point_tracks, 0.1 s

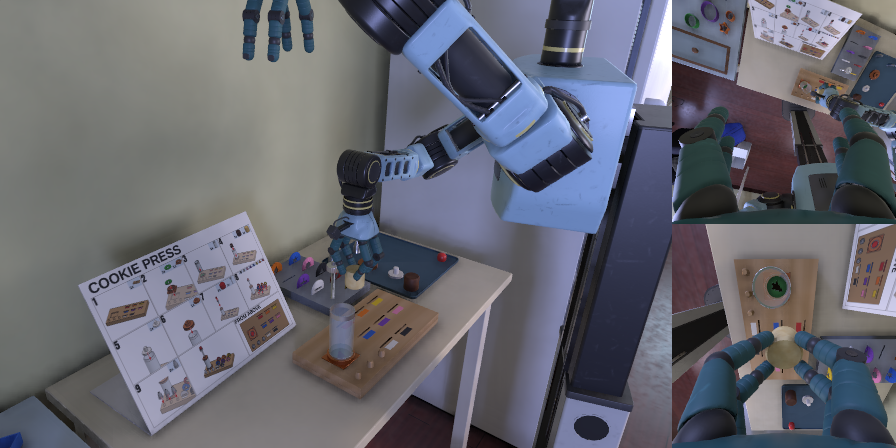R 40 93 1089, -2 91 41, -80 -26 54, 20, tips 19 -18 130, 19 19 131, -19 19 131, -19 -19 130. L -80 -259 753, -2 91 41, 32 -38 87, 112, tips 19 66 131, 19 -66 131, -19 -66 131, -19 66 131. Base. Camera 745, 2 -91 -41
0: (356.3, 215.1, 1.039)
1: (362.1, 270.2, 1.078)
2: (346.4, 264.3, 1.100)
3: (0.019, -0.018, 0.130)
4: (0.019, 0.019, 0.131)
5: (-0.019, 0.019, 0.131)
6: (-0.019, -0.019, 0.130)
10: (278.0, -46.7, 0.704)
11: (297.2, 42.3, 0.810)
12: (259.7, 50.0, 0.696)
13: (0.019, 0.066, 0.131)
14: (0.019, -0.066, 0.131)
15: (-0.019, -0.066, 0.131)
16: (-0.019, 0.066, 0.131)
base: (0.000, 0.000, 0.000)

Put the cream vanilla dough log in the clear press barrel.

0: (349.3, 225.4, 0.998)
1: (352.2, 281.3, 1.040)
2: (341.8, 277.2, 1.054)
3: (0.019, -0.011, 0.128)
4: (0.019, 0.008, 0.127)
5: (-0.019, 0.007, 0.126)
6: (-0.019, -0.008, 0.127)
10: (278.1, -46.7, 0.703)
11: (297.3, 42.3, 0.810)
12: (259.8, 50.0, 0.696)
